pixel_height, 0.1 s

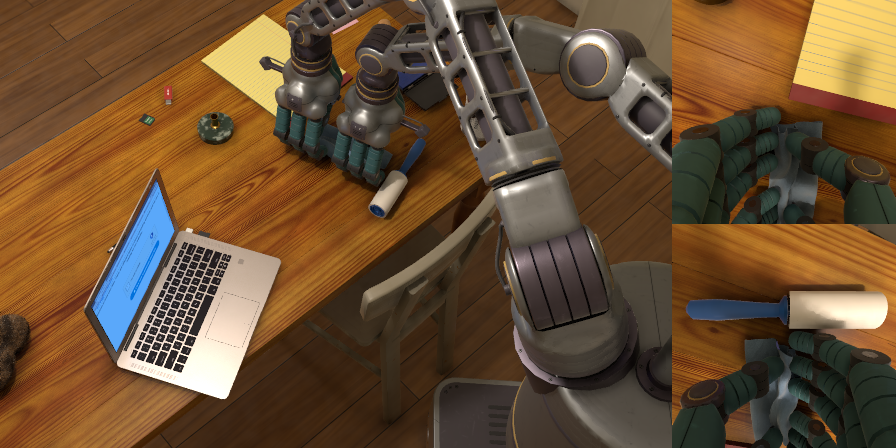R 105 1653 1228, -2 100 0, -48 0 -88, 6, tips 0 -14 227, 37 19 232, 0 19 232, -37 18 232. L -19 1653 1296, 1 100 -1, 48 0 88, 8, tips 0 17 227, 37 -17 232, 0 -20 232, -37 -21 232. Camera 1679, 2 84 54, 100 -2 0

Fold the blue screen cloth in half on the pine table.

R368159025500500500507t500494503i500501502m500502502r500502502 L312134025500500500505t500505503i500500501m500499501r500499500
